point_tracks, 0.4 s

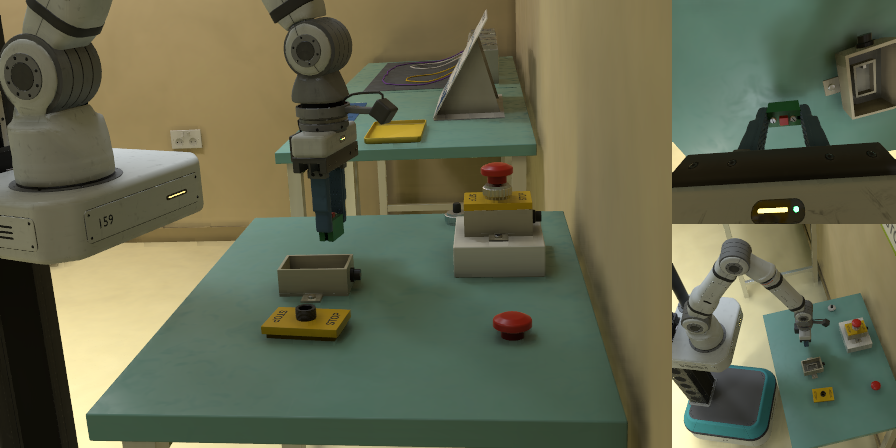R -6 -8 1220, 7 96 27, -38 28 -88, 37. Camera 382, -7 -96 -27
0: (323.4, 127.4, 1.188)
1: (338.2, 211.2, 1.246)
2: (321.7, 223.0, 1.195)

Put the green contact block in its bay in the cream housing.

0: (316.0, 120.2, 1.137)
1: (319.6, 212.1, 1.179)
2: (326.1, 215.5, 1.161)
